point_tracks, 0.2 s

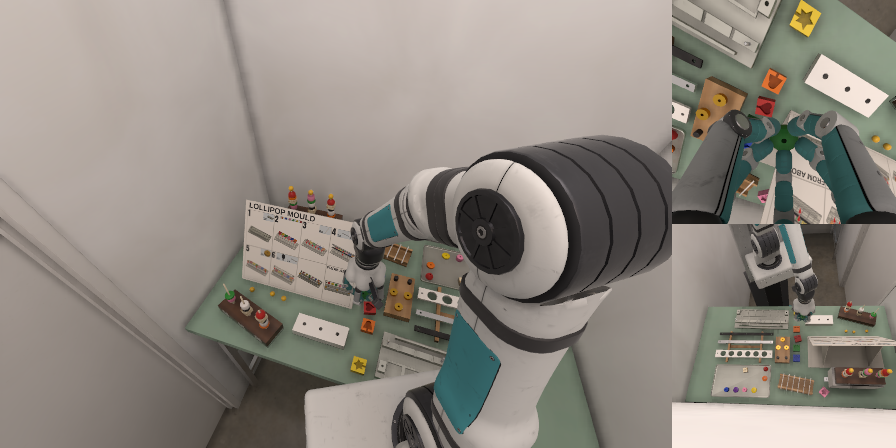R 77 192 772, 1 69 72, -73 -49 48, 24, tips 0 -20 146, 19 -6 146, 12 16 147, -12 16 146, -19 -6 146. Base. Camera 878, 0 -70 -72
0: (365.4, 266.9, 0.685)
1: (368.4, 296.3, 0.762)
2: (356.4, 286.8, 0.783)
3: (0.000, -0.020, 0.146)
4: (0.019, -0.006, 0.146)
5: (0.012, 0.016, 0.147)
6: (-0.012, 0.016, 0.146)
7: (-0.019, -0.006, 0.146)
base: (0.000, 0.000, 0.000)

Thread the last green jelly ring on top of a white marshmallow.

0: (344.1, 268.7, 0.673)
1: (346.8, 297.3, 0.751)
2: (339.5, 290.5, 0.766)
3: (0.000, -0.009, 0.141)
4: (0.006, -0.002, 0.138)
5: (0.001, 0.004, 0.139)
6: (-0.002, 0.002, 0.138)
7: (-0.005, -0.002, 0.138)
